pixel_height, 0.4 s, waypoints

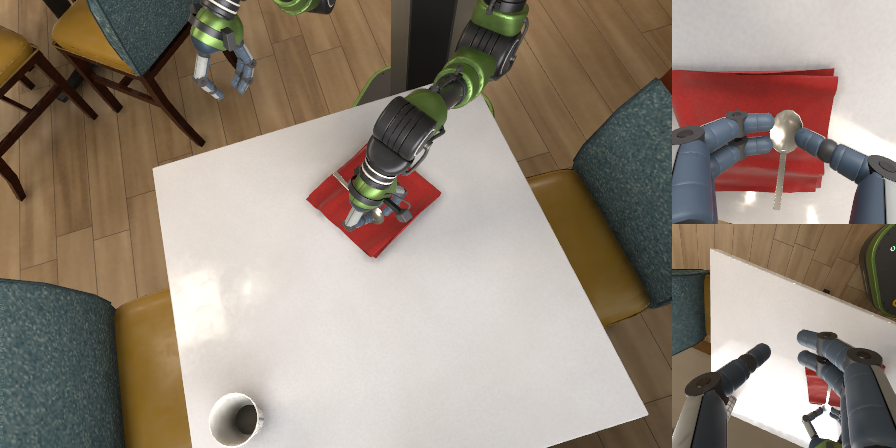R -271 676 569, -12 97 -23, 74 24 63, 26, tips 0 -22 146, 12 21 147, -12 21 147. L -8 829 366, 2 100 1, -78 2 -62, 18, tips 0 18 128, 12 -17 131, -12 -17 131. Camera 879, -9 92 39, 99 10 0

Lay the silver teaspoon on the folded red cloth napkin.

R227086203500500500501t500500500i500501500m500500500 L384207033500500500485t500496498i500503499m500503498
